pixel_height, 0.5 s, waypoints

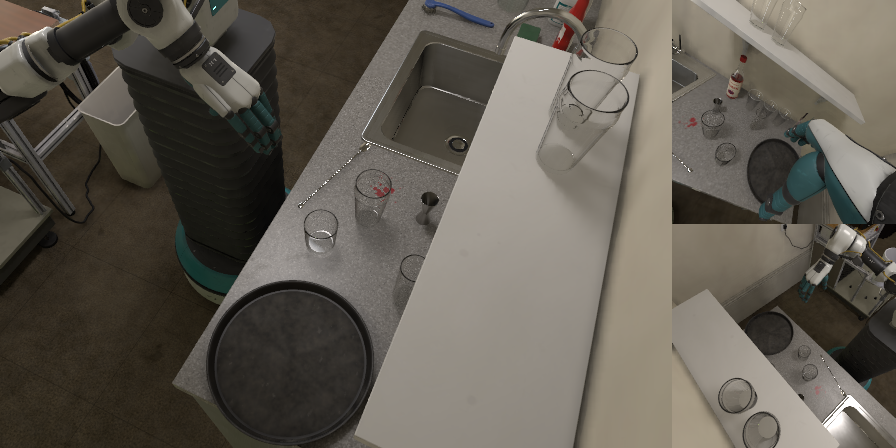R -119 618 575, 3 100 5, 88 -1 -47, 96, tips 15 -12 123, 21 106 124, 4 106 125, -13 107 122, -28 104 102. Camera 1079, 4 85 53, 100 -5 0

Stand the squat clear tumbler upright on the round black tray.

R310178293523527477500t500500500
